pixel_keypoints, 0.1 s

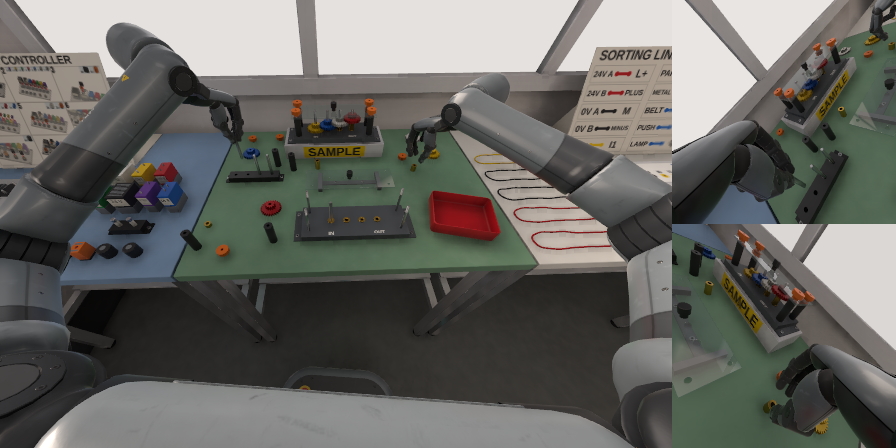R 242 -205 664, 0 63 77, -43 -70 57, 21, tips 17 28 123, 25 66 125, 6 65 124, -13 40 67. L -260 -223 572, 0 62 78, -35 73 -58, 0, tips 17 -40 123, 24 -51 124, 6 -55 124, -13 -42 58. Base. Camera 1251, 0 -62 -78

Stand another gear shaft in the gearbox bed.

R593334500585402496575389504t500500500i500500500m500500500r500500500 L382272431400360442405355443t500495499i500502499m500504498r500501501 B500500500
